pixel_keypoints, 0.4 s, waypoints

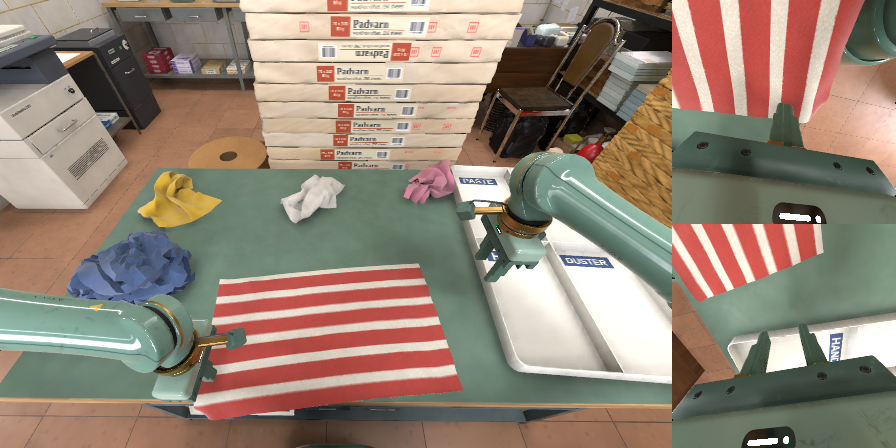R 294 81 533, 0 67 74, 1 -74 67, 40. L -235 277 505, 0 67 74, -1 74 -67, 0. Base. Head 0 48. Camera 1408, 0 -67 -74

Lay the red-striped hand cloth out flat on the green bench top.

R679499500 L337685472364727477368709477 B500500500 E500500
